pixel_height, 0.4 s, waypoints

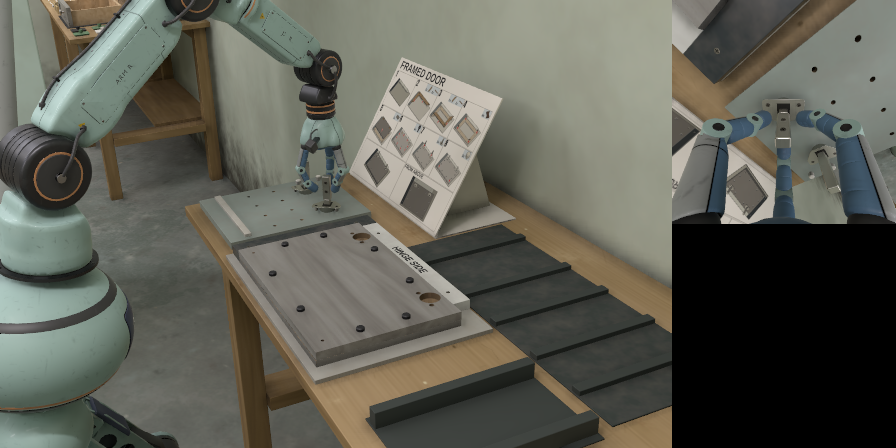R -56 639 1622, 0 100 0, -73 0 68, 34, tips 0 -25 146, 21 12 146, -22 12 146. Base. Camera 699, -2 41 91, 100 5 0

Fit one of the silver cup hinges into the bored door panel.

R325187050501500500501t500500500i500500500m500500500 B500500500
